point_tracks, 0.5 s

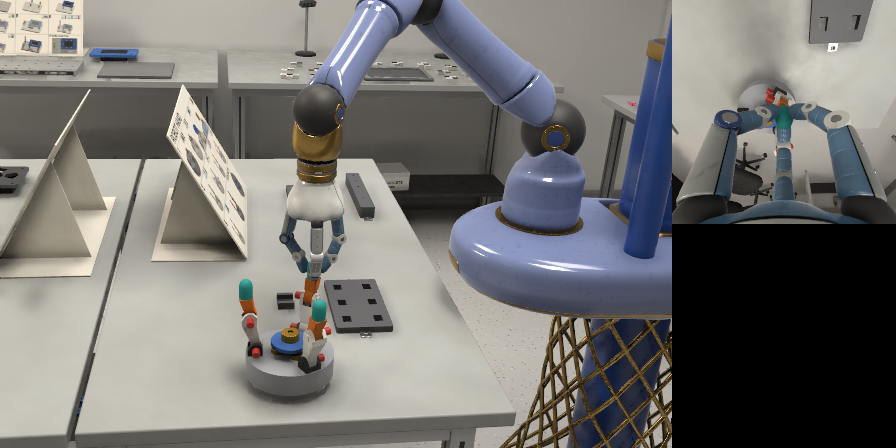R -35 67 1232, -4 92 39, 91 20 -37, 14, tips 0 -14 145, 13 7 145, -14 8 145. Base. Camera 1526, 4 -92 -39
0: (315.0, 194.1, 1.186)
1: (302.9, 263.5, 1.239)
2: (322.4, 268.2, 1.226)
3: (0.000, -0.014, 0.145)
4: (0.013, 0.007, 0.145)
5: (-0.014, 0.008, 0.145)
base: (0.000, 0.000, 0.000)

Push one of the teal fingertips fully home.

0: (312.3, 197.1, 1.179)
1: (304.3, 267.7, 1.229)
2: (315.8, 270.5, 1.222)
3: (0.000, 0.000, 0.138)
4: (-0.004, -0.002, 0.135)
5: (0.005, -0.002, 0.134)
